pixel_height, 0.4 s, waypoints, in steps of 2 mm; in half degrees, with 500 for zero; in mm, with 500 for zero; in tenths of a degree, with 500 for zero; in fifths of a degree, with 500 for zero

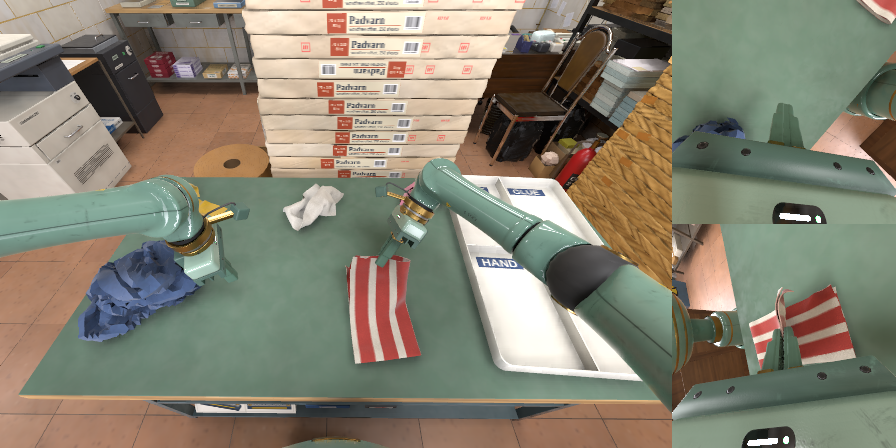R 102 517 357, -50 77 -40, 1 46 89, 3. L -210 474 291, 16 98 6, 33 0 -94, 0. Base. Head 0 48. Camera 1457, 0 74 67, 100 0 0

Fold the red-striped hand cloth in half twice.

R378258457500500500503 L230274491 B500500500 E496500
